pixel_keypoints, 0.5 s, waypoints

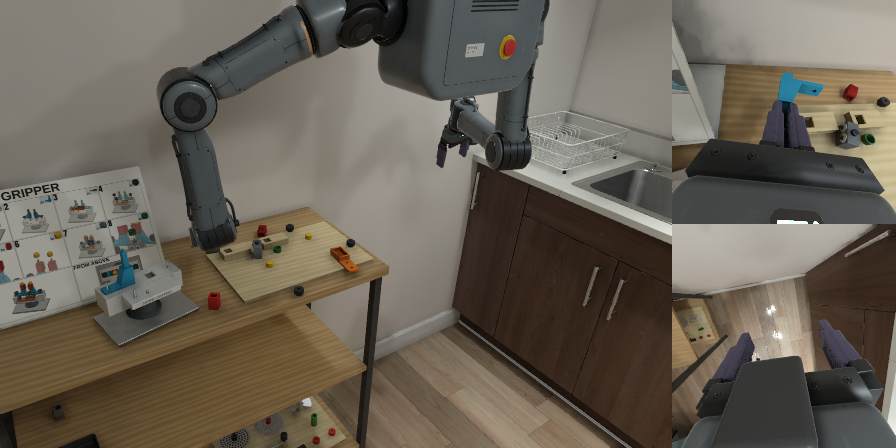R 397 -227 1776, -1 70 72, 83 -40 39, 94. L -340 35 1358, -33 8 94, 93 -14 34, 9. Base. Camera 775, 4 -88 -47

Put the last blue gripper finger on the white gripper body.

R620357500 L341447434352488429345492431 B500500500
